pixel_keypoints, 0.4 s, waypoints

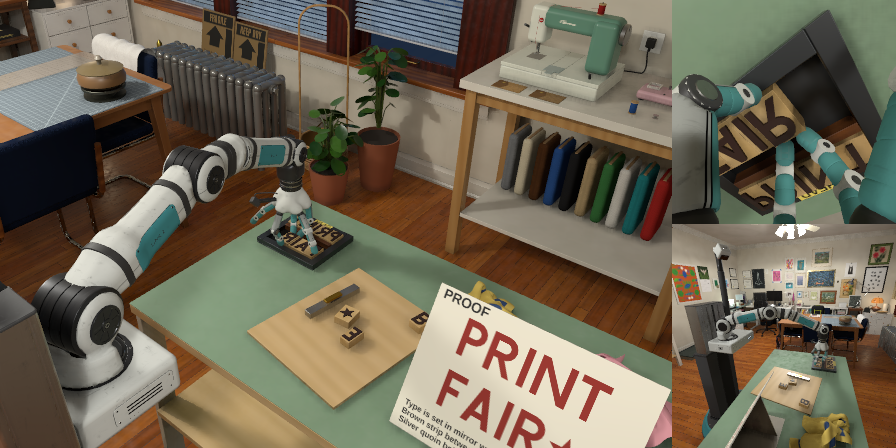R -120 27 1772, -2 84 55, 62 -42 66, 41, tips 0 -44 147, 112 -36 129, 12 17 149, -11 17 148, -110 -36 130. Base. Camera 1044, 1 -83 -56

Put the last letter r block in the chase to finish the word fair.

R455457500445523496465504504t500485500i500500500m503504500r493505500l498500499 B500500500
